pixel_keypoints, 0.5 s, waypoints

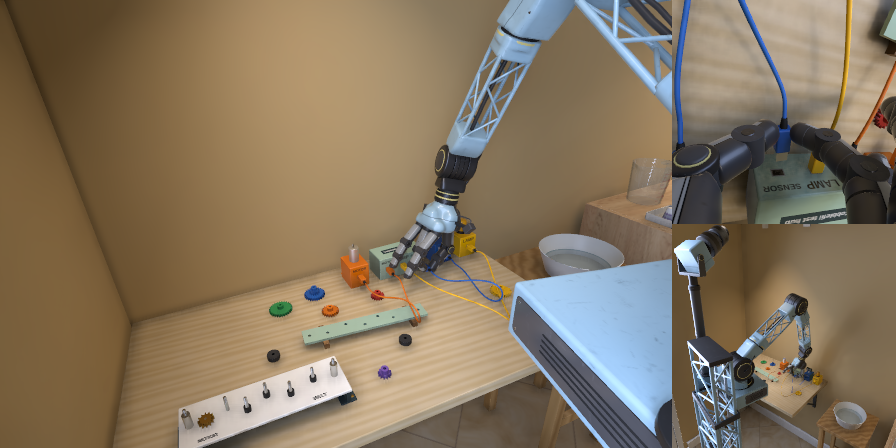R 251 109 1034, -17 94 30, -86 1 -51, 9, tips 0 -16 175, 30 94 176, 0 15 177, -30 95 177. Camera 610, -7 -90 -43

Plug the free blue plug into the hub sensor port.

R599493512591555510585555514t500524488i500500500m500465481r500500500
